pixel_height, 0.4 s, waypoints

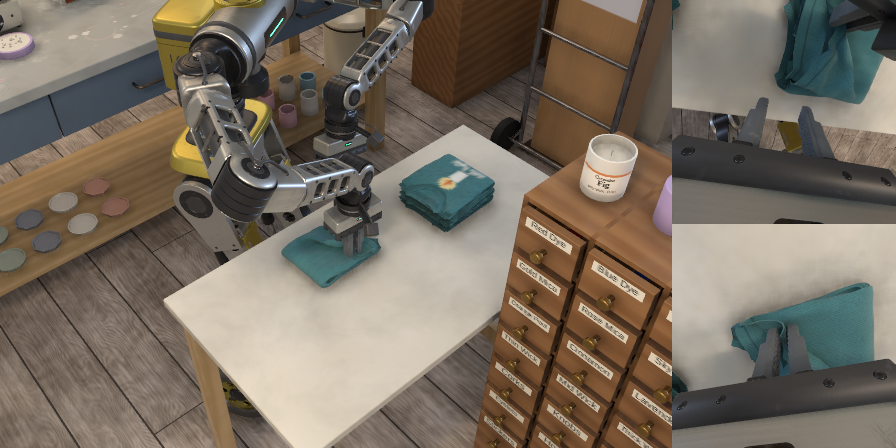R 7 1101 1066, -2 100 2, -81 0 -59, 11. L -20 1047 1200, -6 97 -24, -74 -20 -65, 37. Base. Camera 1139, -2 70 72, 100 2 0

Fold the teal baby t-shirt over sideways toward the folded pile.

R353246038500500500490 L338185092 B500500500
